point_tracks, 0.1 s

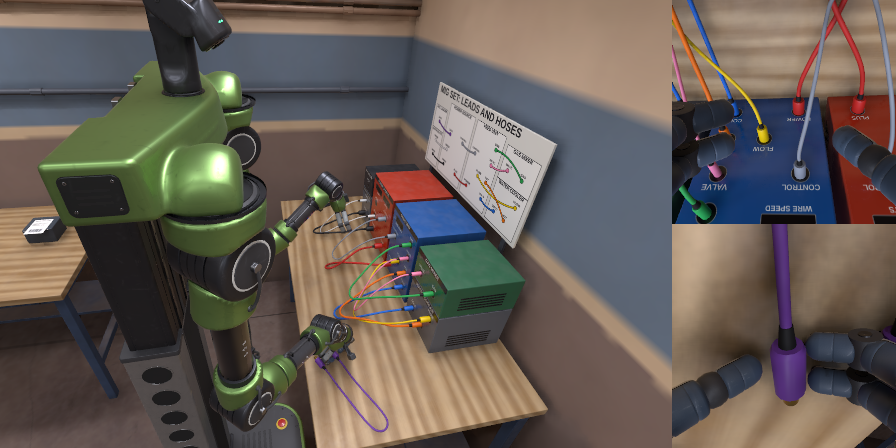R -4 451 1221, -14 74 65, -80 31 -52, 25, tips 0 -21 129, 12 21 130, -12 21 130. L 40 4 1382, 30 78 55, -4 -56 82, 60, tips 0 39 138, 12 -38 139, -12 -38 139. Base. Camera 1061, 4 -83 -56
0: (338.8, 335.4, 1.143)
1: (339.0, 351.0, 1.233)
2: (328.5, 357.6, 1.209)
3: (0.000, -0.021, 0.129)
4: (0.012, 0.021, 0.130)
5: (-0.012, 0.021, 0.130)
10: (336.1, 198.9, 1.316)
11: (344.7, 218.4, 1.415)
12: (346.1, 230.1, 1.348)
13: (0.000, 0.039, 0.138)
14: (0.012, -0.038, 0.139)
15: (-0.012, -0.038, 0.139)
base: (0.000, 0.000, 0.000)

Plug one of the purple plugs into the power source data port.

0: (338.5, 335.7, 1.143)
1: (337.7, 351.9, 1.231)
2: (329.3, 357.1, 1.212)
3: (0.000, -0.015, 0.127)
4: (0.012, 0.017, 0.129)
5: (-0.012, 0.018, 0.129)
10: (336.2, 198.9, 1.316)
11: (344.7, 218.4, 1.415)
12: (346.1, 230.1, 1.349)
13: (0.000, 0.039, 0.137)
14: (0.012, -0.038, 0.138)
15: (-0.012, -0.038, 0.138)
